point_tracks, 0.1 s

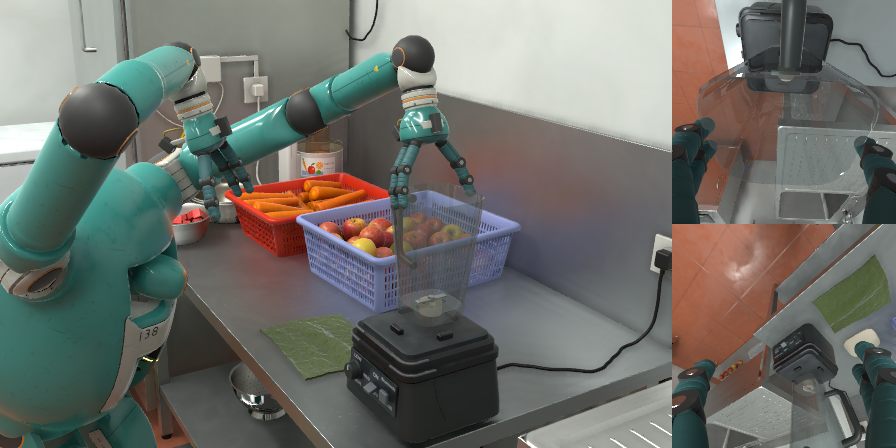R -180 -42 1258, 32 91 25, 19 -32 93, 126, tips 0 -75 146, 12 74 147, -12 74 147. L 167 -50 1268, 16 99 3, 87 -15 47, 126, tips 0 76 145, 12 -72 146, -12 -72 146. Camera 782, 1 -94 -33
0: (202.0, 130.3, 1.229)
1: (213.2, 210.8, 1.190)
2: (241.2, 186.0, 1.326)
3: (0.000, -0.075, 0.146)
4: (0.012, 0.074, 0.147)
5: (-0.012, 0.074, 0.147)
10: (422.5, 123.3, 1.264)
11: (467.3, 187.7, 1.302)
12: (397.5, 199.4, 1.234)
13: (0.000, 0.076, 0.145)
14: (0.012, -0.072, 0.146)
15: (-0.012, -0.072, 0.146)

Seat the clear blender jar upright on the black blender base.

0: (201.8, 130.4, 1.229)
1: (213.0, 210.9, 1.190)
2: (241.0, 186.1, 1.326)
10: (421.8, 122.3, 1.264)
11: (464.4, 187.2, 1.300)
12: (399.4, 198.1, 1.237)
13: (0.000, 0.038, 0.152)
14: (0.012, -0.043, 0.152)
15: (-0.012, -0.042, 0.152)
